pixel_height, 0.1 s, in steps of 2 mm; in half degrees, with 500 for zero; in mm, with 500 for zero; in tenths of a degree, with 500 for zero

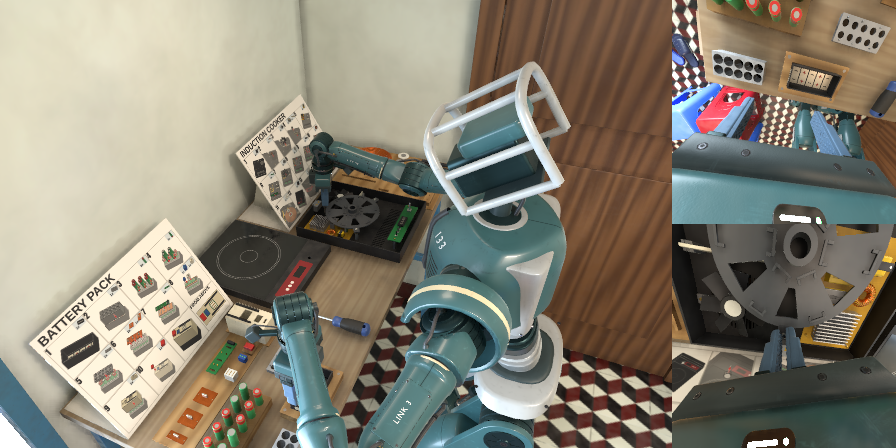R -76 994 1326, 0 100 0, -4 0 -100, 8. L -103 886 587, 0 100 1, 40 -1 91, 80. Base. Camera 1856, -3 64 77, 100 4 0

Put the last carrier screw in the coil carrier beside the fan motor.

R324200431500501500492 L302379485
